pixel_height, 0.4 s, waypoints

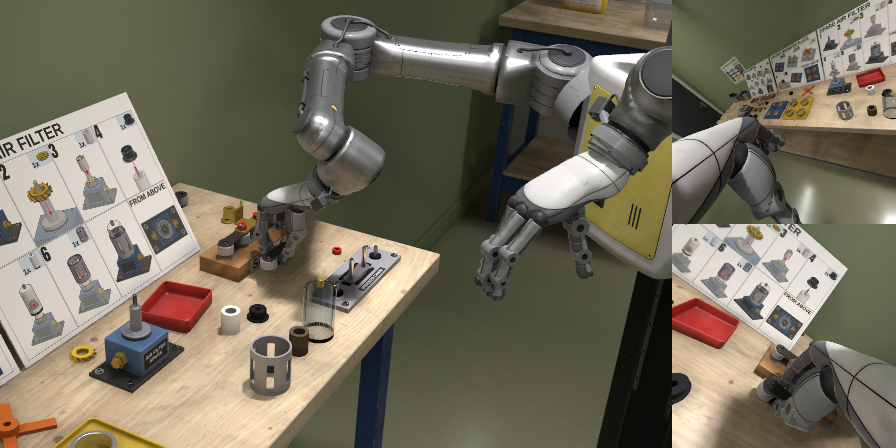R -58 699 1305, -7 100 4, -87 -8 49, 6, tips 17 40 133, 25 63 135, 8 61 134, -11 46 60. L 250 469 863, 0 100 0, 94 0 35, 104, tips 9 10 133, 25 -112 135, 6 -113 135, -11 -113 131. Base. Camera 745, 2 44 90, 100 -6 0

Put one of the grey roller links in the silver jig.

R301231094501496503494t500516494i498490496m499492496r500499501 L534270276500500500500 B500500500
